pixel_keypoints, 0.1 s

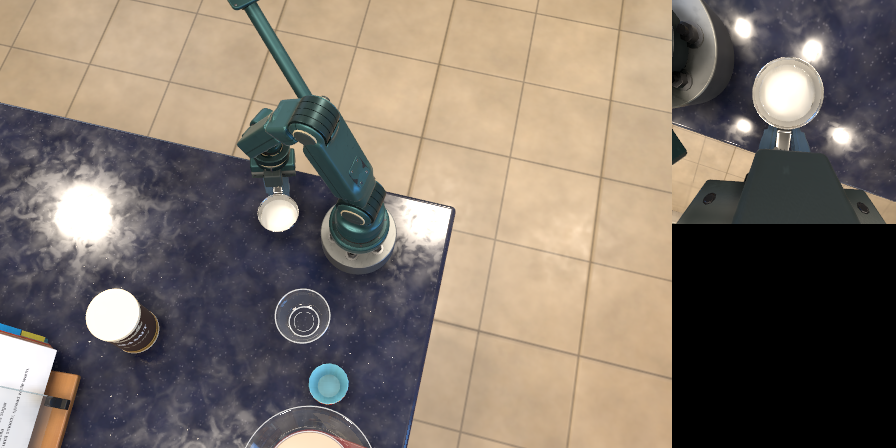R -114 -57 1310, 1 48 88, -100 4 -1, 17. Camera 1237, -1 -35 -94

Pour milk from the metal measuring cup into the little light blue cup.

R435404479447454481436455481
